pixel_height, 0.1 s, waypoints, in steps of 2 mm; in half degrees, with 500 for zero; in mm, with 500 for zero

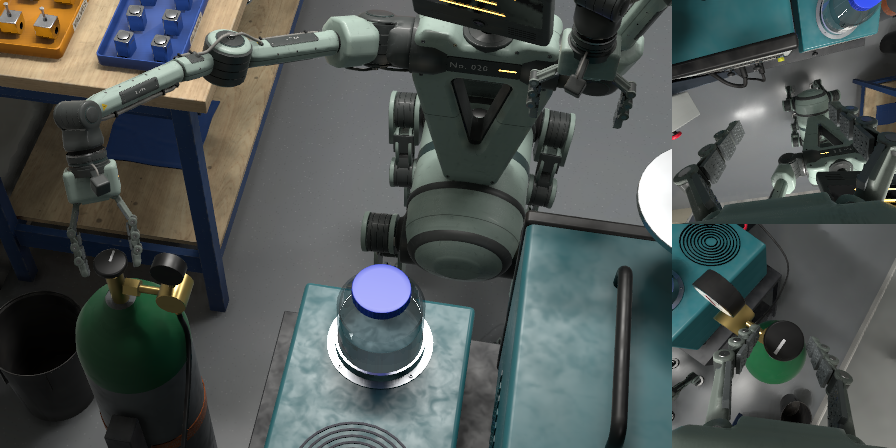R -397 1464 1050, 14 80 -58, -97 0 -23, 72. L 349 1266 1172, 0 100 0, -98 0 19, 116. Camera 2500, -1 79 61, 100 2 0

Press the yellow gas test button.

R109245527500500500505 L574117617
